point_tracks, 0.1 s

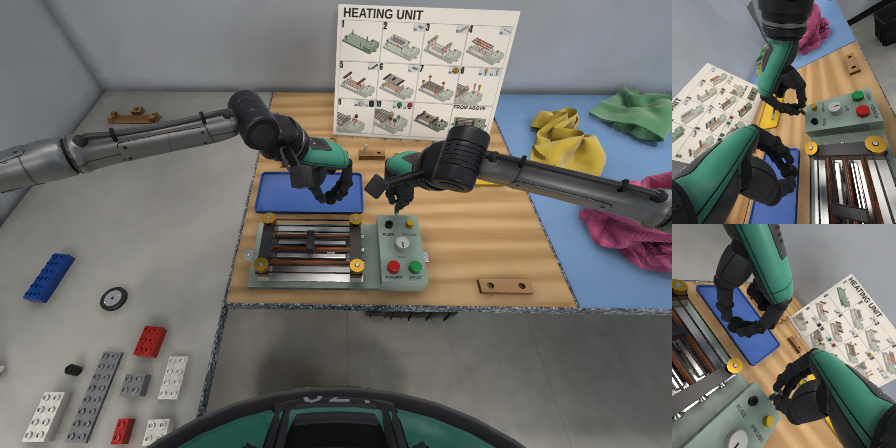R 119 -46 587, 8 56 83, -31 -77 55, 0, tips 15 38 124, 24 54 125, 6 53 125, -10 43 56, -22 42 51. L -10 -56 583, 0 57 82, -87 40 -28, 14, tips 14 -31 124, 25 -59 125, 6 -60 125, -10 -43 56, -22 -41 51. Base. Head 0 52. Camera 1364, 0 -57 -82
0: (404.0, 152.5, 0.488)
1: (399.5, 203.1, 0.582)
2: (395.0, 195.4, 0.593)
3: (0.015, 0.038, 0.124)
4: (0.024, 0.054, 0.125)
5: (0.006, 0.053, 0.125)
6: (-0.010, 0.043, 0.056)
7: (-0.022, 0.042, 0.051)
10: (328.6, 143.9, 0.485)
11: (321.8, 196.7, 0.578)
12: (337.4, 190.0, 0.588)
13: (0.014, -0.031, 0.124)
14: (0.025, -0.059, 0.125)
15: (0.006, -0.060, 0.125)
16: (-0.010, -0.043, 0.056)
17: (-0.022, -0.041, 0.051)
base: (0.000, 0.000, 0.000)
head: (-0.001, 0.909)

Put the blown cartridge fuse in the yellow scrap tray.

0: (401.8, 139.1, 0.514)
1: (408.7, 187.3, 0.605)
2: (404.9, 180.2, 0.617)
3: (0.016, 0.046, 0.121)
4: (0.022, 0.050, 0.123)
5: (0.006, 0.049, 0.123)
10: (328.4, 143.9, 0.485)
11: (324.9, 195.3, 0.581)
12: (334.1, 191.3, 0.587)
13: (0.015, -0.042, 0.121)
14: (0.024, -0.055, 0.124)
15: (0.006, -0.054, 0.123)
16: (-0.010, -0.042, 0.056)
17: (-0.021, -0.041, 0.051)
